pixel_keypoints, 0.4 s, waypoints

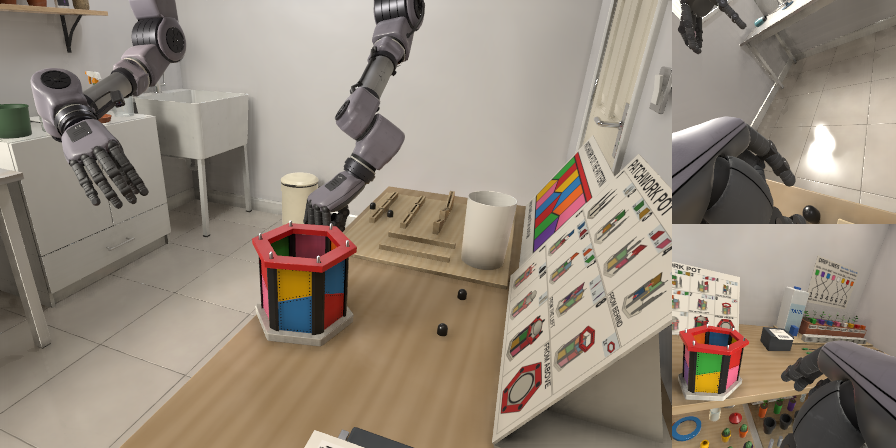R -339 -57 739, 44 83 33, 43 13 -89, 96, tips 15 -12 123, 26 105 124, 5 106 125, -16 106 122, -40 102 103. L -20 25 893, -2 92 39, 93 -13 36, 15, tips 15 -25 124, 22 -67 125, 5 -43 74, -11 -40 66, -27 -37 59. Base. Camera 426, 2 -92 -39

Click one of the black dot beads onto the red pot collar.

R255352500t500500500i500500500m500500500r500500500 L490460516499540516480544514t500500500i500500500m500500500r500500499l500500501 B500500500
